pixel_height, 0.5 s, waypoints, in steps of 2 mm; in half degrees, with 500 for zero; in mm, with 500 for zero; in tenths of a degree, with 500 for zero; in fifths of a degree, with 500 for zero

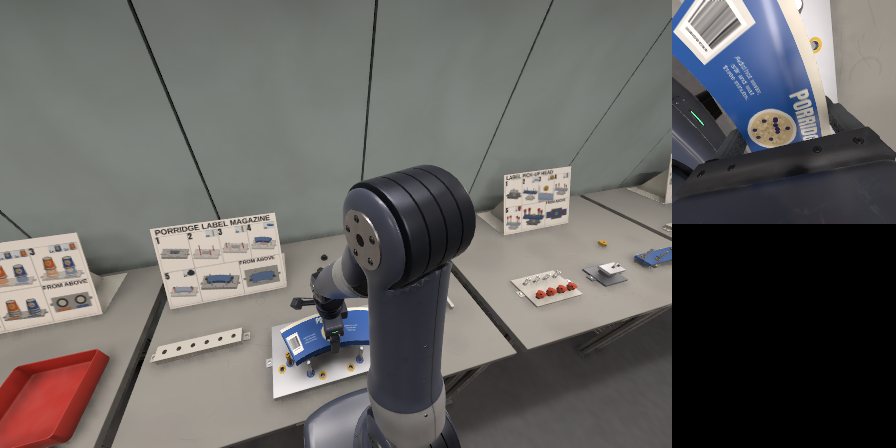R -15 652 312, 1 100 0, -25 1 97, 97. Base. Head -14 39. Camera 1623, 0 63 78, 100 0 0

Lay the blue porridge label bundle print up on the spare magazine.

R330331481501499501490 B500500500
